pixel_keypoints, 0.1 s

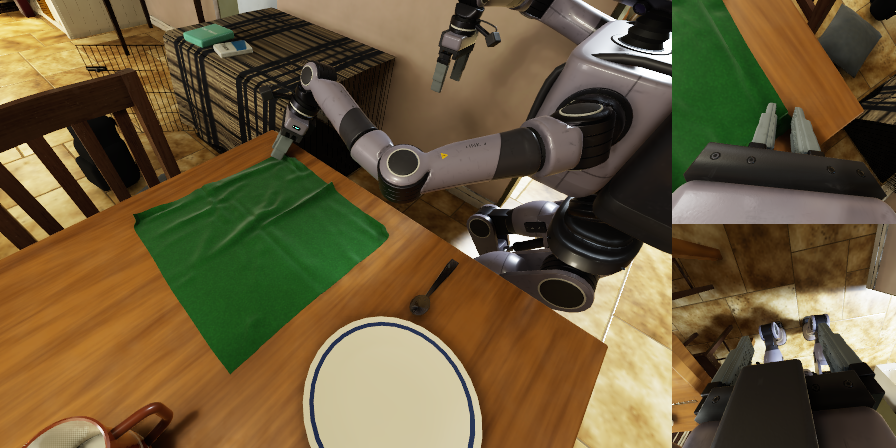R 305 -394 891, -6 66 75, 68 -52 51, 94. L -145 -187 815, -52 58 63, -3 -75 66, 24. Camera 1278, 6 -66 -75

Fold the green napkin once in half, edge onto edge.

L463336506
